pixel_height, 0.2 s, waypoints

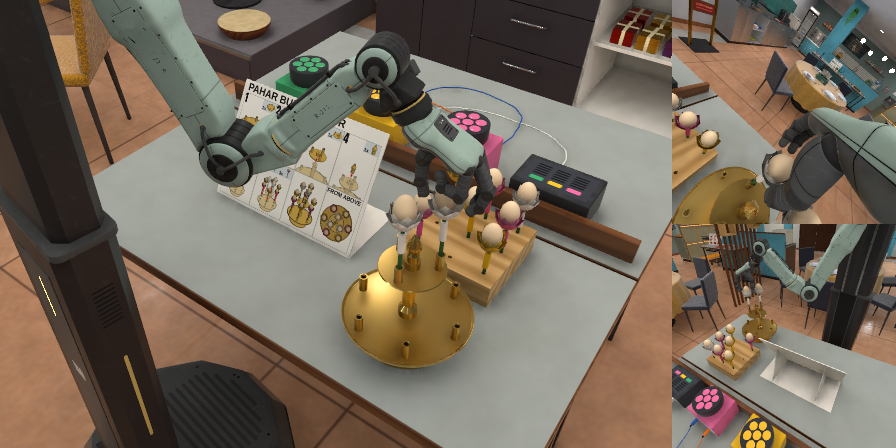R 189 689 861, 1 100 1, 89 0 -45, 68, tips 19 13 149, 31 100 150, 8 100 150, -13 48 79. Base. Camera 1060, 0 66 75, 100 0 0

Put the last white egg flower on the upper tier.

R451176404498498501501t500500500i499501500m500501500r500500499 B500500500
